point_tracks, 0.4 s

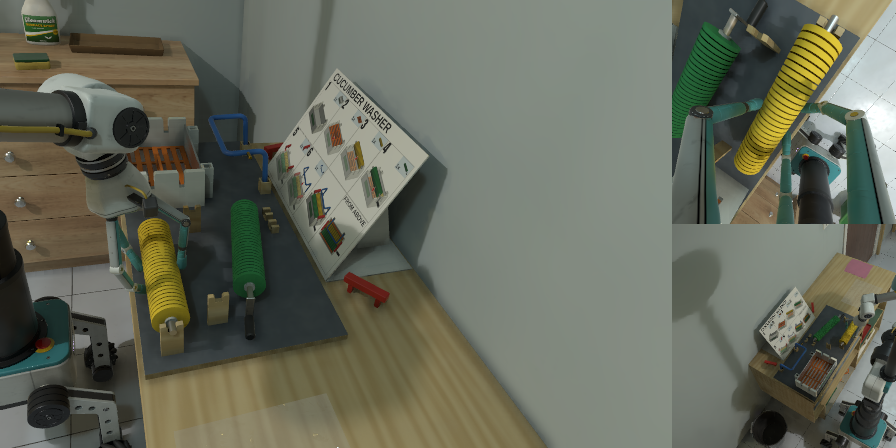R -292 78 812, 8 75 65, -92 30 -23, 57, tips 0 -41 199, 26 19 199, -25 19 199. Base. Camera 635, 16 -81 -57
0: (127.1, 214.1, 0.734)
1: (177.2, 263.6, 0.821)
2: (128.6, 279.1, 0.803)
3: (0.000, -0.041, 0.199)
4: (0.026, 0.019, 0.199)
5: (-0.025, 0.019, 0.199)
base: (0.000, 0.000, 0.000)

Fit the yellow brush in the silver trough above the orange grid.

0: (126.5, 203.2, 0.724)
1: (172.5, 255.9, 0.810)
2: (132.8, 268.5, 0.795)
3: (0.000, -0.025, 0.196)
4: (0.016, 0.006, 0.195)
5: (-0.016, 0.006, 0.195)
